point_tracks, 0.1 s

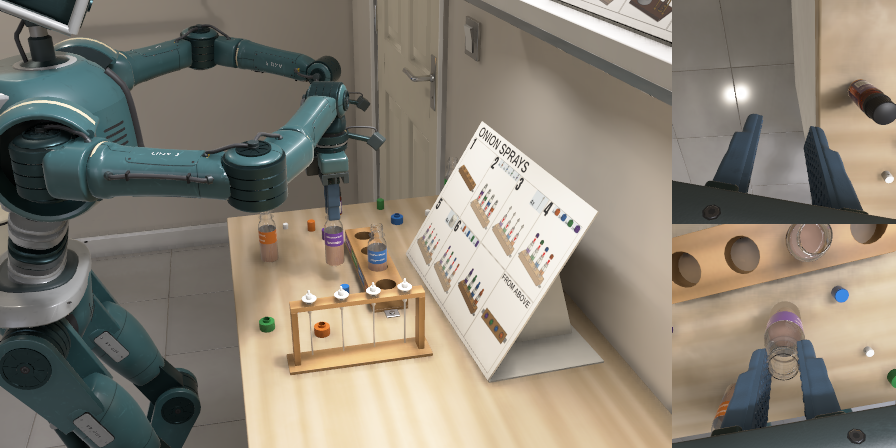R -6 -26 1388, 4 90 44, 17 42 -89, 22. L -18 -143 1738, 4 90 44, -13 44 -89, 34. Base. Camera 1575, -4 -90 -44
0: (328.6, 147.3, 1.335)
1: (329.6, 204.5, 1.406)
2: (333.4, 213.7, 1.369)
10: (324.9, 110.3, 1.686)
11: (325.7, 165.0, 1.714)
12: (328.9, 156.4, 1.762)
base: (0.000, 0.000, 0.000)

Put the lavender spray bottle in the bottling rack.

0: (338.8, 126.6, 1.357)
1: (340.4, 186.1, 1.418)
2: (342.3, 190.2, 1.400)
10: (324.9, 110.4, 1.686)
11: (325.8, 165.0, 1.715)
12: (329.0, 156.5, 1.763)
